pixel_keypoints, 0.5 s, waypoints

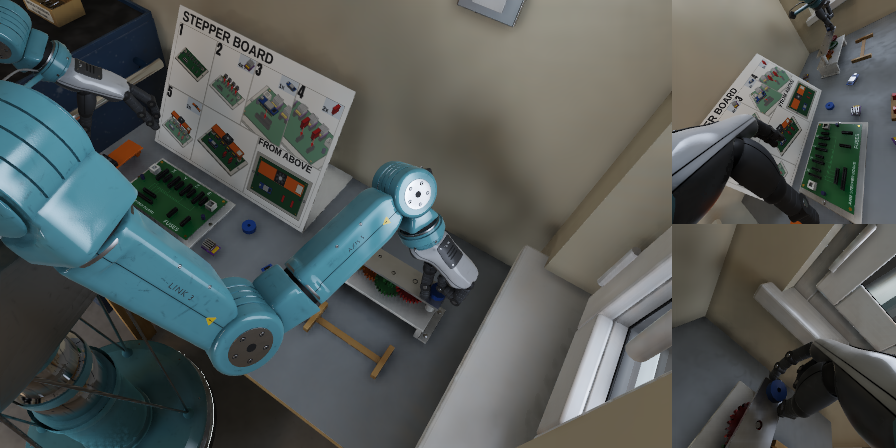R 170 110 758, -7 58 81, 80 52 -30, 7, tips -2 31 124, 31 62 126, 6 44 71. L -389 -174 835, -7 58 81, -95 22 -24, 96, tips 15 12 123, 21 -106 124, 4 -106 125. Base. Camera 786, 7 -58 -81

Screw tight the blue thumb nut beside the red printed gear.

R623541500597593499607603501t511508499i493491498m500500500
